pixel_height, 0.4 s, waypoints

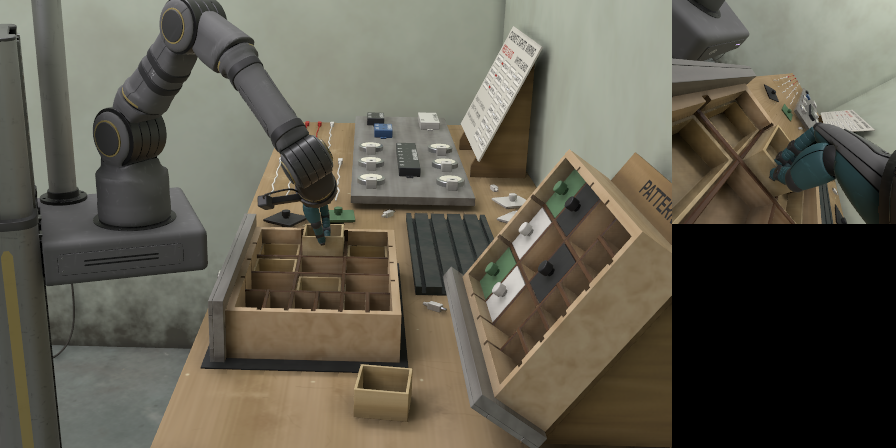R -18 505 1425, 16 97 16, 4 -17 98, 0, tips 13 34 104, 18 43 106, 4 44 104. Base. Camera 593, 0 32 95, 100 -1 0

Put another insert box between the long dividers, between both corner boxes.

R322241080500500500501t508536476i497471481m500485490
